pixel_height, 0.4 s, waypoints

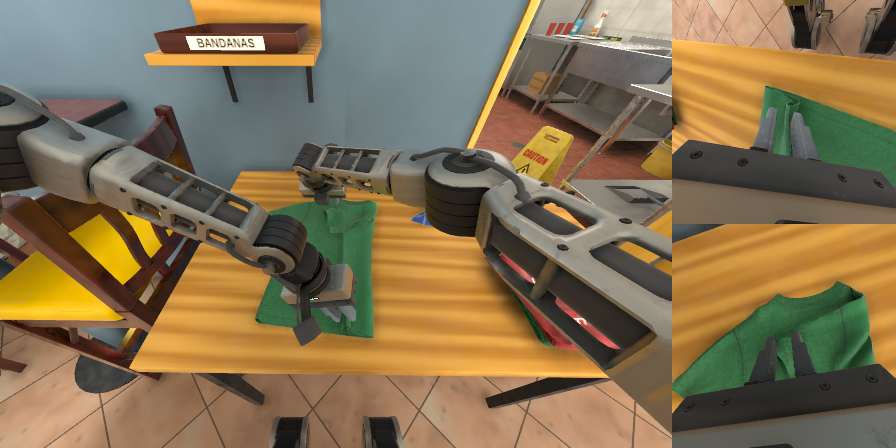R -15 412 510, 17 86 49, 98 -10 -16, 20. L 14 414 177, 42 91 -5, -90 42 12, 20. Base. Head 0 45. Camera 470, 0 71 71, 100 0 0

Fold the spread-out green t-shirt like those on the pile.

R371200114499500500500 L295266111500500500500 B500500500
